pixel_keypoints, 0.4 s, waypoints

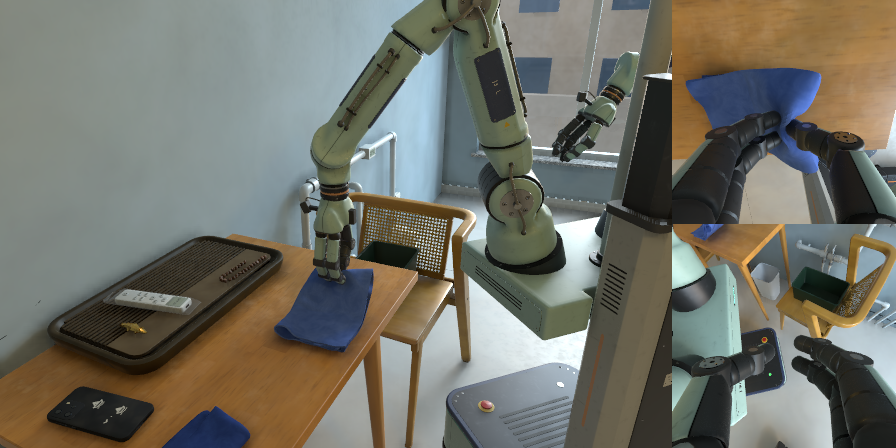R 659 -202 1408, -56 80 22, -4 -30 95, 23, tips 0 -23 176, 15 22 178, -15 21 178. L 4 104 1086, 4 91 40, 46 -37 81, 4, tips 0 14 177, 15 -13 179, -15 -14 179. Camera 1384, -4 -91 -41

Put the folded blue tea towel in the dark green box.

R755341500730395503725392497t500500500i500501500m500500500 L505447617507512610504516616t500489496i500509497m500509497
